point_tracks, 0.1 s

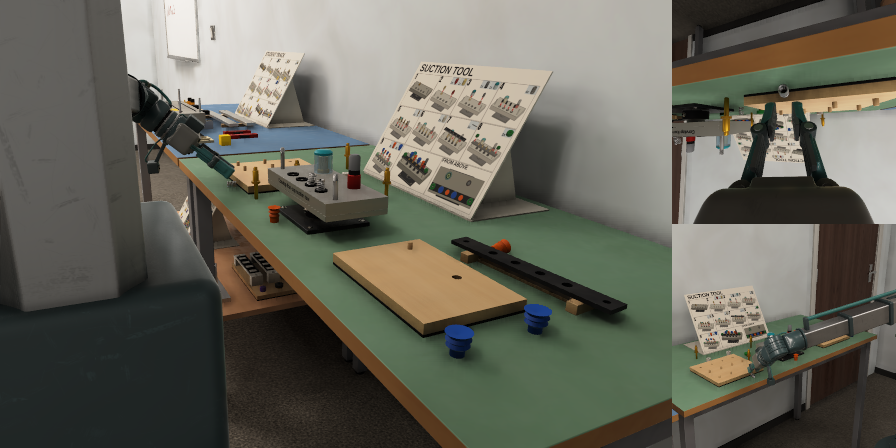R -239 -119 1187, 74 57 36, -20 -32 93, 20. Base. Camera 1109, 2 -95 -32
0: (178.5, 132.9, 1.144)
1: (225.0, 170.0, 1.169)
2: (224.7, 165.9, 1.206)
base: (0.000, 0.000, 0.000)

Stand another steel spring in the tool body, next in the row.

0: (178.2, 133.5, 1.145)
1: (224.8, 170.5, 1.169)
2: (224.5, 166.4, 1.206)
